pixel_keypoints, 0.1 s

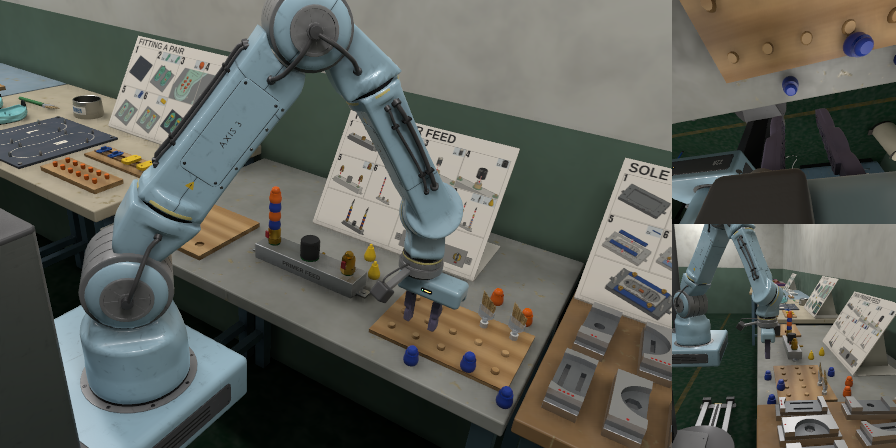R 127 149 930, -8 88 47, 83 32 -45, 32. Base. Camera 662, 7 -88 -47

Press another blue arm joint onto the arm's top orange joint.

R582559513559640512587658512 B500500500
